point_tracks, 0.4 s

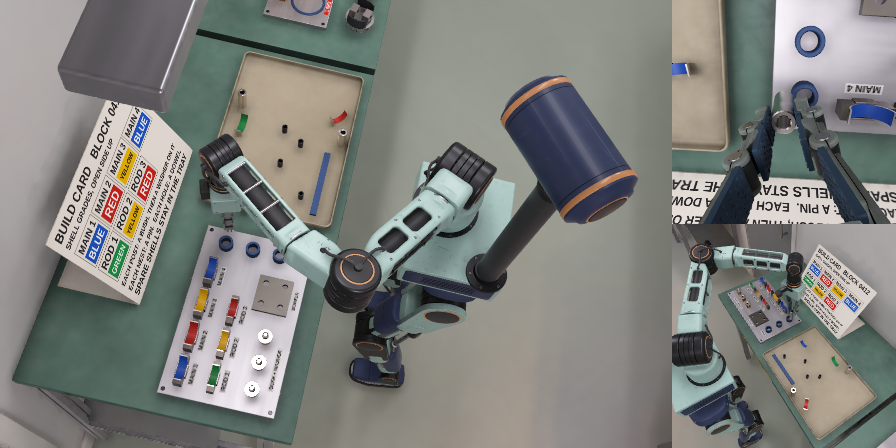R -243 -15 1662, -8 41 91, 12 91 -40, 21. Base. Camera 1641, 10 -42 -90
0: (224.6, 192.6, 1.553)
1: (226.9, 208.3, 1.670)
2: (228.0, 224.8, 1.654)
base: (0.000, 0.000, 0.000)

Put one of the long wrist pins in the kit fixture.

0: (220.2, 205.7, 1.554)
1: (223.0, 224.8, 1.666)
2: (223.5, 232.9, 1.658)
